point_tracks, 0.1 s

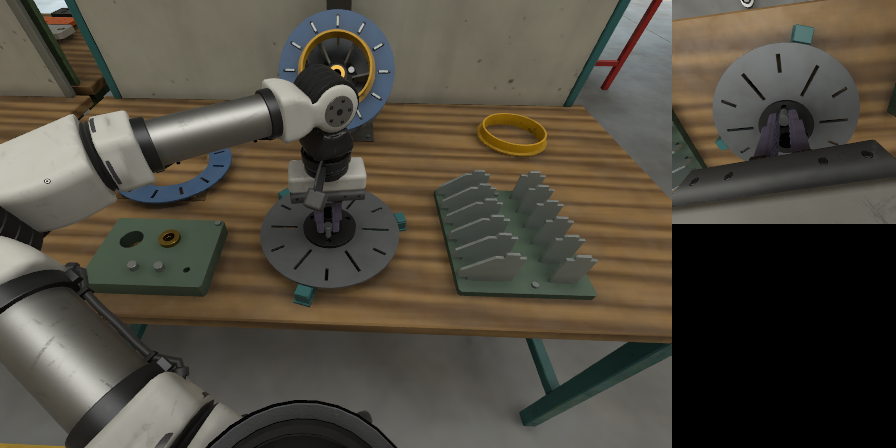R -14 0 568, 0 68 74, -100 6 -6, 14. Base. Camera 502, 0 -68 -73
0: (325.6, 166.6, 0.480)
1: (337.0, 222.3, 0.569)
2: (317.0, 223.5, 0.567)
base: (0.000, 0.000, 0.000)

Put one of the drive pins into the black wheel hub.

0: (325.7, 170.0, 0.484)
1: (332.9, 224.9, 0.573)
2: (321.3, 225.6, 0.572)
